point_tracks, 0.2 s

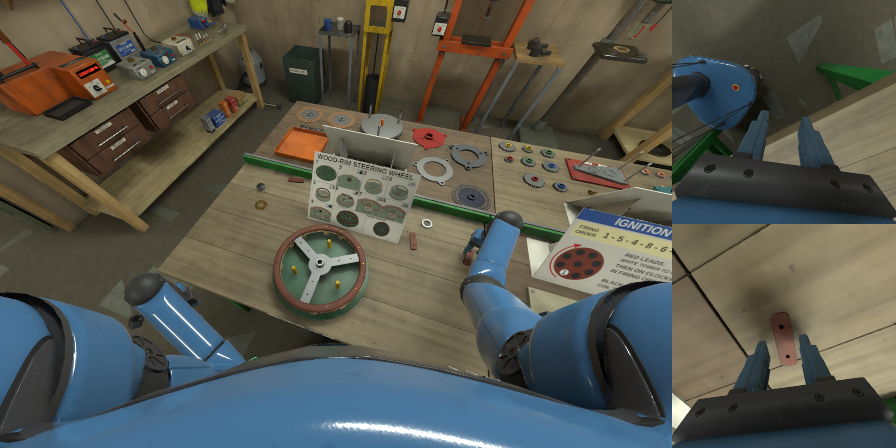R 549 119 902, 0 56 83, -84 -45 30, 41. L -445 276 712, 0 55 83, -49 -72 48, 40. Base. Camera 848, 0 -55 -83
0: (488.6, 237.5, 0.802)
1: (479.5, 256.3, 0.893)
2: (464.0, 248.9, 0.911)
10: (171.7, 299.9, 0.612)
11: (192.8, 301.6, 0.727)
12: (196.5, 318.9, 0.698)
base: (0.000, 0.000, 0.000)

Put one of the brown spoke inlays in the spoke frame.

0: (485.5, 239.6, 0.817)
1: (476.8, 257.8, 0.908)
2: (461.6, 250.5, 0.926)
10: (171.8, 299.8, 0.612)
11: (192.9, 301.5, 0.727)
12: (196.5, 318.9, 0.698)
